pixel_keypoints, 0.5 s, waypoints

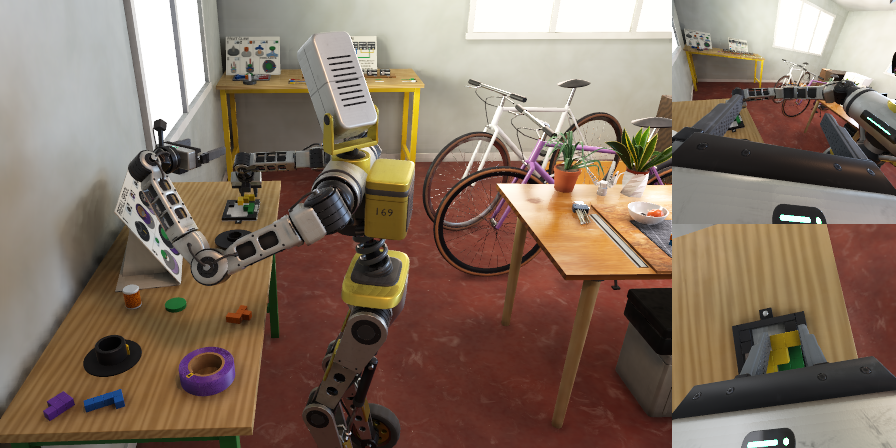R -340 -120 2202, -3 48 88, 100 -2 5, 39. L -355 -206 1505, 48 -33 81, 88 24 -42, 110. Base. Camera 951, 0 -89 -45

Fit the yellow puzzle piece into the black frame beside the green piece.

R410429502406454502418454502 L336400500 B500500500
